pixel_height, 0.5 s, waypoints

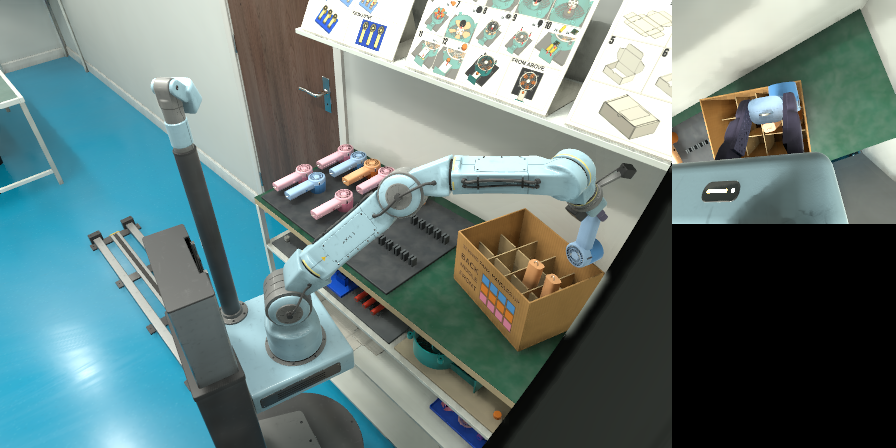R 527 731 888, 61 75 25, 39 0 -92, 35. Base. Camera 1085, -4 63 78, 100 7 0

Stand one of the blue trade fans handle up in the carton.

R589258224498501506466 B500500500
